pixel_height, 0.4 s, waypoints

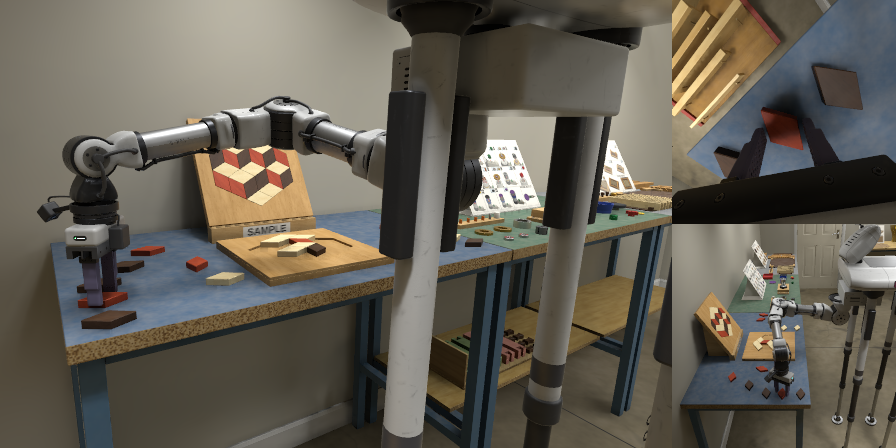R -383 279 695, 0 100 0, -7 0 100, 47. Base. Camera 300, 1 21 98, 100 -2 0

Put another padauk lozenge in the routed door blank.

R102291021500501500458 B500500500
